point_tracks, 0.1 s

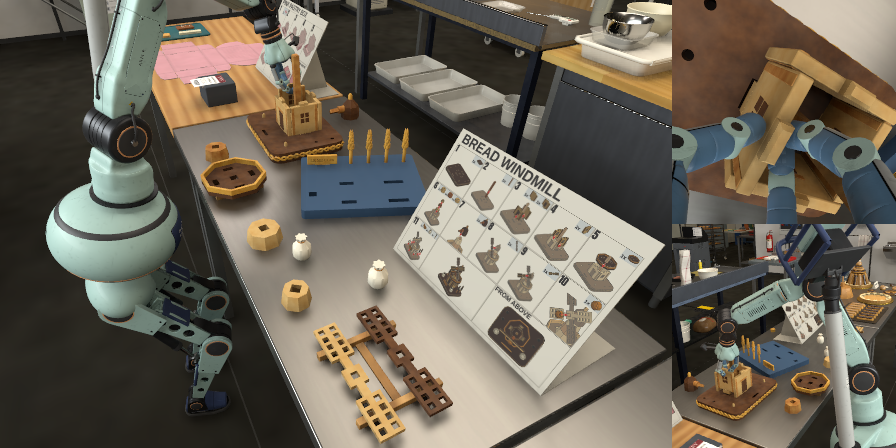R -138 -420 1436, 31 78 54, 40 41 -82, 7, tips 0 -22 146, 6 2 147, -6 1 147. Base. Camera 690, 0 -79 -61
0: (276.2, 49.4, 1.371)
1: (289.3, 86.8, 1.448)
2: (292.1, 88.3, 1.425)
3: (0.000, -0.022, 0.146)
4: (0.006, 0.002, 0.147)
5: (-0.006, 0.001, 0.147)
base: (0.000, 0.000, 0.000)

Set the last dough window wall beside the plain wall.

0: (276.3, 51.1, 1.374)
1: (289.8, 88.5, 1.448)
2: (291.8, 89.7, 1.431)
3: (0.000, -0.018, 0.145)
4: (-0.002, -0.002, 0.143)
5: (0.002, -0.001, 0.143)
